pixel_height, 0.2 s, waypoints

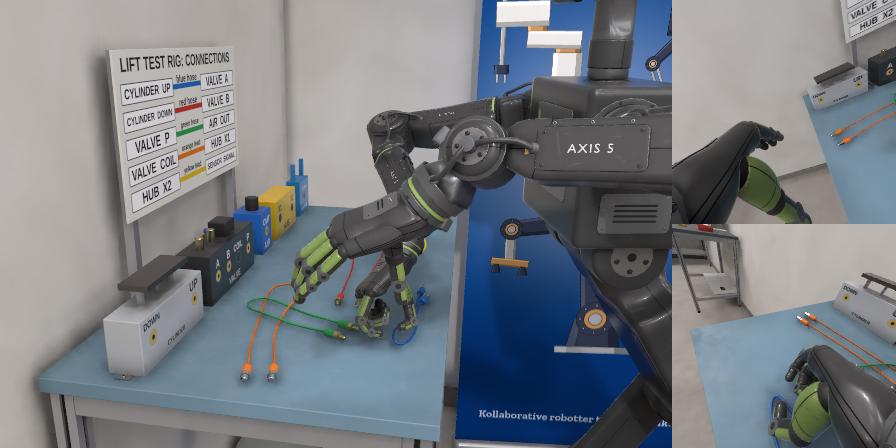R 91 472 923, 18 91 -38, -90 0 -44, 16, tips 17 25 106, 17 69 107, 6 44 74, -10 40 66, -21 39 59. L 19 283 675, -13 97 21, 99 14 -1, 96, tips 15 12 123, 21 -106 124, 4 -106 125, -13 -107 122, -28 -104 102. Base. Camera 487, 0 29 96, 100 0 0

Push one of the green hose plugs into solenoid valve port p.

R384303065500500500500t500500500i500499500m500500499r500501499l500500500 L352288204501501499500 B500501500
